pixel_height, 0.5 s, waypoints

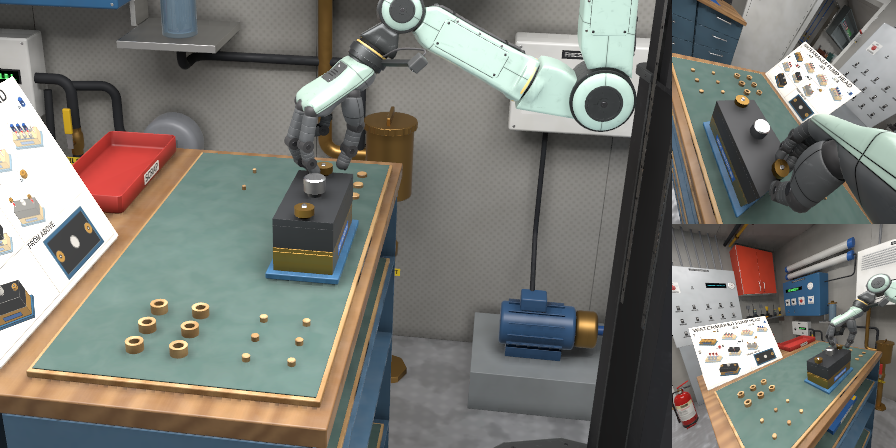R -8 588 1478, -1 100 -1, -93 -2 -36, 32, tips 20 33 148, 32 84 150, 8 83 151, -13 49 79. Base. Camera 720, 0 43 90, 100 -1 0

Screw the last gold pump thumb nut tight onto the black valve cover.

R311159132501501500494t500500501i498492499m500496499r500500500 B500500499
